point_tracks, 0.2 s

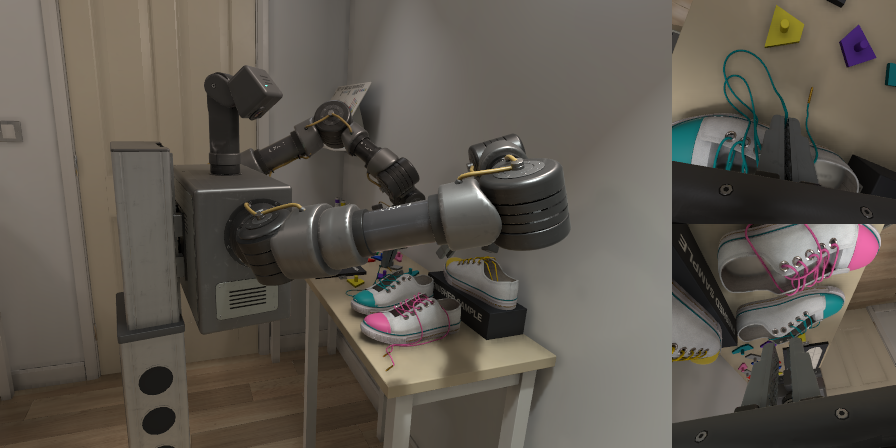R 250 64 970, -30 64 71, -89 8 -45, 12. L 144 109 1210, -20 84 50, 86 -9 49, 2. Base. Camera 507, 4 -97 -25
0: (472.2, 216.7, 0.886)
1: (450.0, 250.3, 0.977)
2: (439.0, 251.9, 0.963)
10: (397.0, 225.9, 1.149)
11: (388.8, 260.7, 1.215)
12: (382.5, 261.8, 1.204)
base: (0.000, 0.000, 0.000)

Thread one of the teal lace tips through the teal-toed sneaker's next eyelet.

10: (397.4, 226.7, 1.147)
11: (389.6, 261.2, 1.215)
12: (382.4, 262.5, 1.202)
